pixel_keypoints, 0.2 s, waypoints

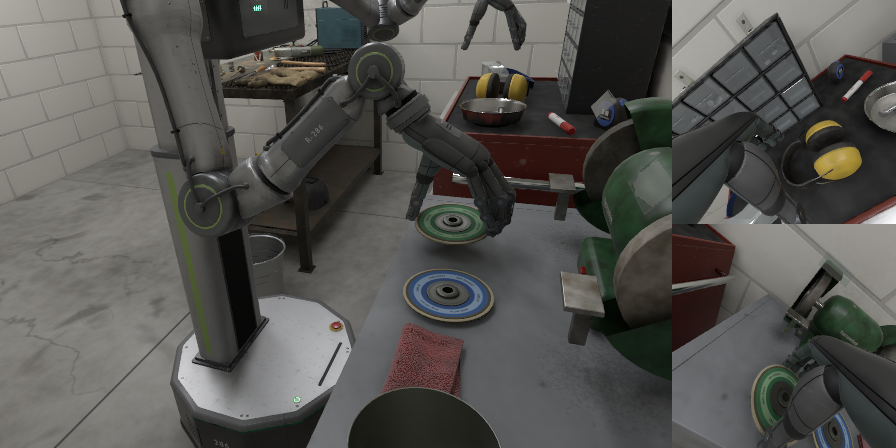R 183 -13 705, 6 89 45, 94 10 -33, 109, tips 17 -10 148, 25 116 150, 5 117 149, -15 111 145, -32 111 128. L 425 -492 1257, 5 89 46, -94 -12 32, 114, tips 18 13 147, 25 -124 148, 5 -124 149, -15 -125 145, -33 -123 122. Camera 369, -5 -89 -46

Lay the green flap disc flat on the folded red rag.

R622372474579483472656495477t499517503i500494501m500490500r500500500l500502500 L658159500628232500679231500
